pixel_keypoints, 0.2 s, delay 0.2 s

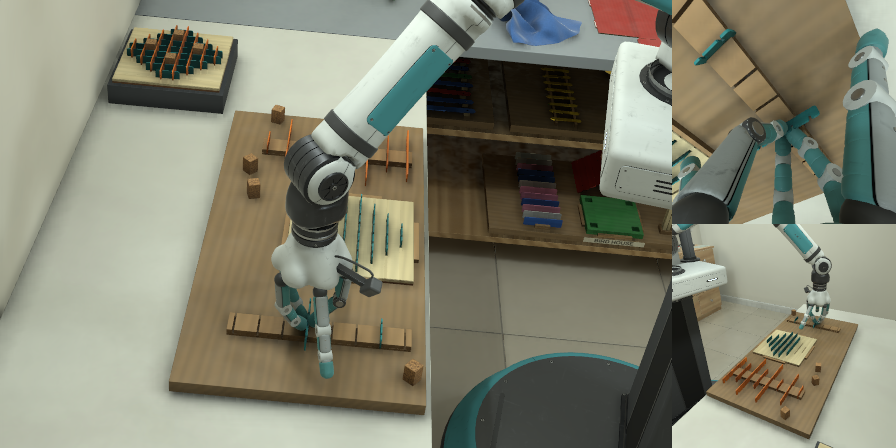R -39 128 1455, -7 78 63, -100 -9 0, 2, tips 0 -8 146, 101 -33 139, 7 7 147, -6 7 147, -106 -35 136. Camera 1068, 7 -78 -63

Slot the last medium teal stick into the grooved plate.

R479499495480600496467598495t500504498i504499497m496496498r504496497l506502504
